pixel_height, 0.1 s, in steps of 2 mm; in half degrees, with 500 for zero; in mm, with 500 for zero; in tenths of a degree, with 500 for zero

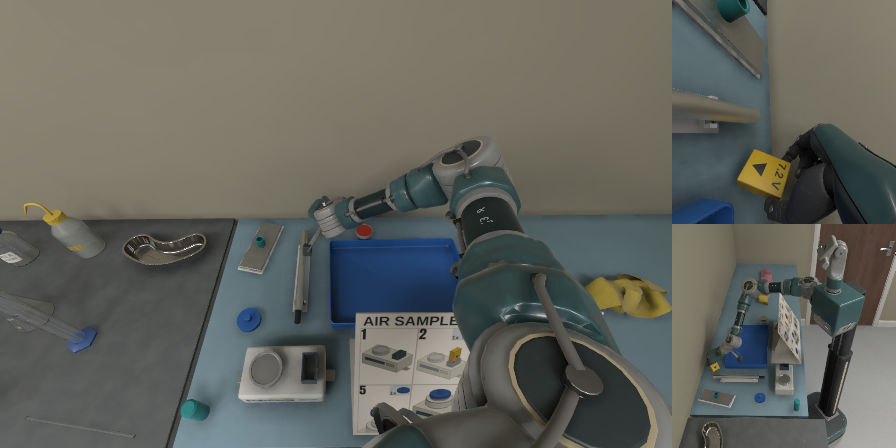R -22 660 573, 36 84 40, -72 -2 70, 27, tips 15 17 124, 14 75 125, 7 44 71, -10 40 63, -21 40 57. Base. Camera 1534, 0 76 65, 100 0 0

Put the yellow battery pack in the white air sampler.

R328220439494516509485t500503500i500496500m500500500r500500500l500500500
